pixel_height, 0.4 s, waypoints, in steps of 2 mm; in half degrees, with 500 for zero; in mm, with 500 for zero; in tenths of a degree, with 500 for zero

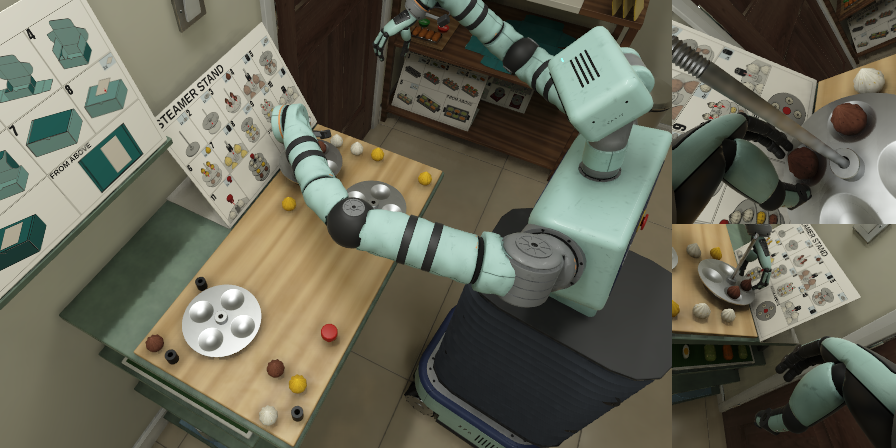R 156 768 1111, 0 100 0, -99 0 -17, 45, tips 12 11 105, 20 68 105, 5 68 106. L -103 879 871, 0 100 0, 29 0 -96, 40, tips 12 -13 104, 20 -65 105, 6 -66 105. Base. Camera 1795, 1 81 59, 100 -1 0

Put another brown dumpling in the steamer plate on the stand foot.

R391054514500500500501t500500500i500500500 L251182471500467500510t500505500i500495500m500495500 B500500500
